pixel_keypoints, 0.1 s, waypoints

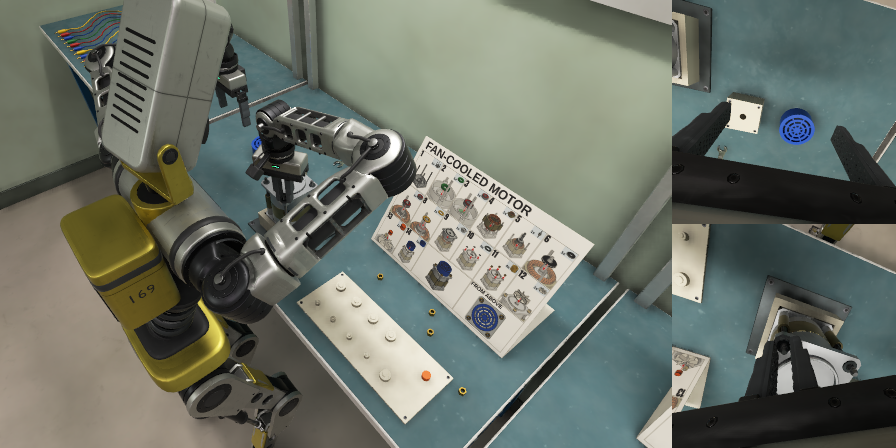R -120 -66 1009, 0 68 73, -95 -22 21, 15. L -271 -299 1152, 1 68 73, -64 -56 53, 110. Base. Camera 863, 0 -68 -73

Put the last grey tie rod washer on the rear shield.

R443395499458460498438453501 L389268500386317500411347500 B500500500
